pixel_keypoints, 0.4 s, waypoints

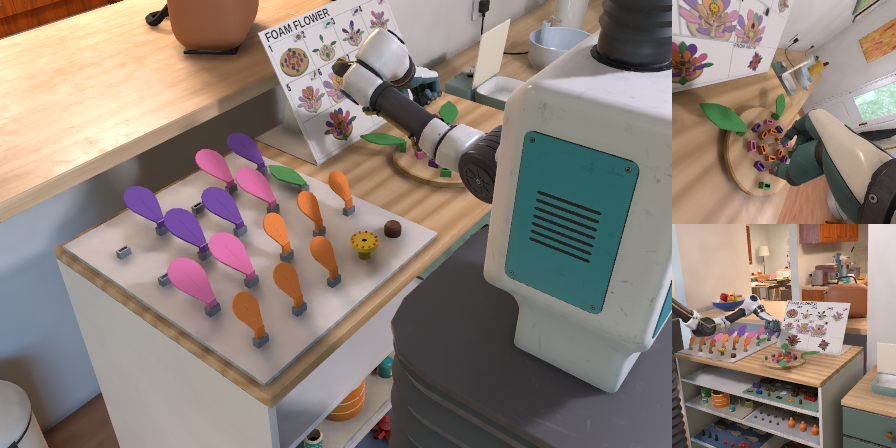R 166 -215 1378, 31 77 55, 37 -63 68, 16, tips 15 25 124, 15 69 126, 7 43 74, -10 40 66, -21 39 59. Base. Camera 774, -2 -81 -59

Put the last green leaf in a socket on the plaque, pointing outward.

R508283453498369468510354469t500499500i500499500m500500499r500500500l501500499
